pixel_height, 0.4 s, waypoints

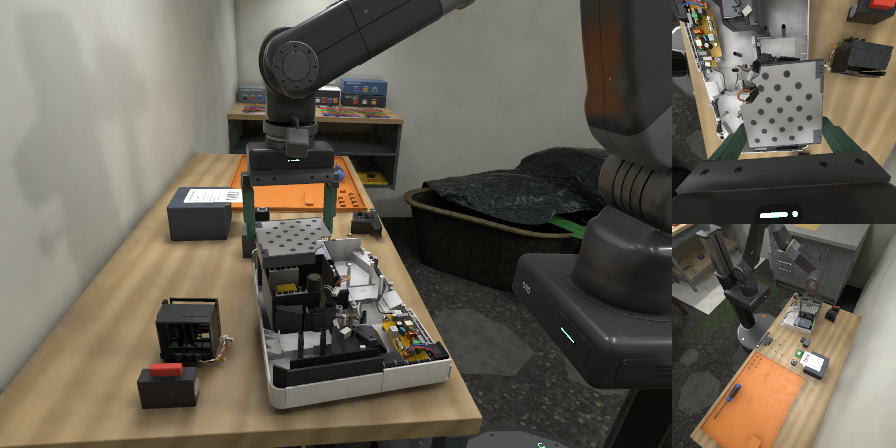R -54 248 529, 0 100 0, -96 0 -28, 100. Camera 379, 2 41 91, 100 -5 0

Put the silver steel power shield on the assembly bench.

R257218133500549500490
